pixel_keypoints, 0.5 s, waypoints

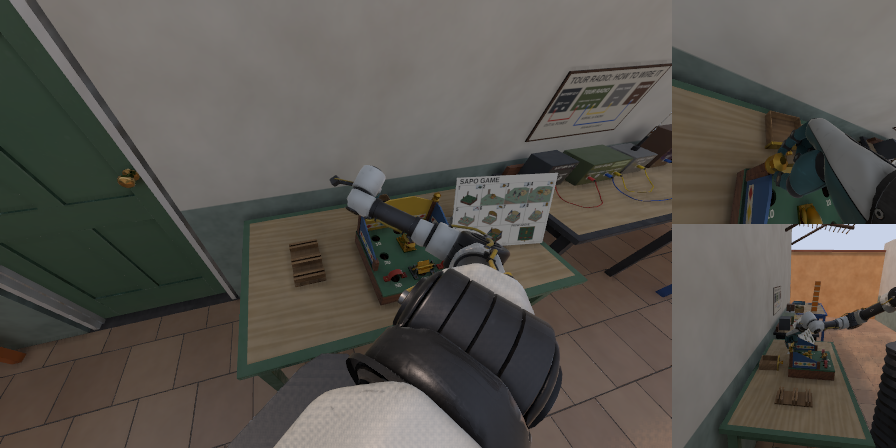R 99 -60 833, 0 69 72, 20 -71 68, 11, tips 11 29 124, 19 65 126, 6 45 69, -10 42 62, -22 41 56. Base. Head -46 46. Camera 772, 0 -69 -72

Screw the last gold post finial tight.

R528435499525481495526469504t503494500i497505500m500500500r500500500l500500500 B500500500
